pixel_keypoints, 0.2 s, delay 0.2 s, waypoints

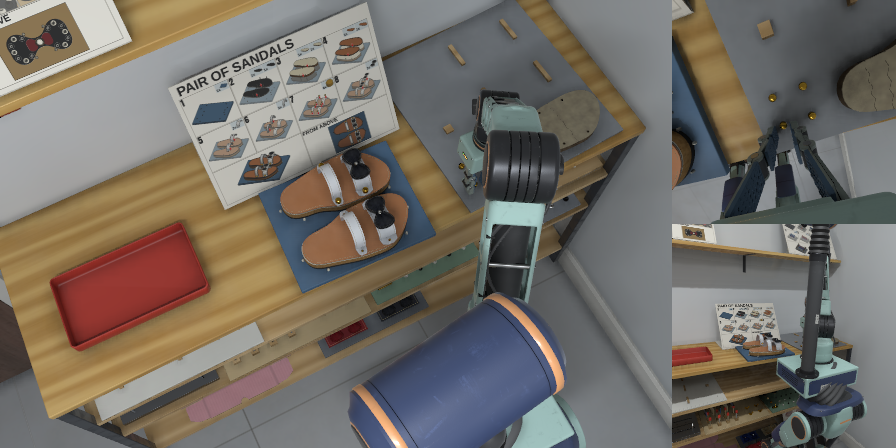R 293 -87 1539, 5 39 92, 91 -40 12, 23. Base. Camera 1428, -5 -39 -92

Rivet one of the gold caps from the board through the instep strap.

R646397505631443504646433504 B500500500
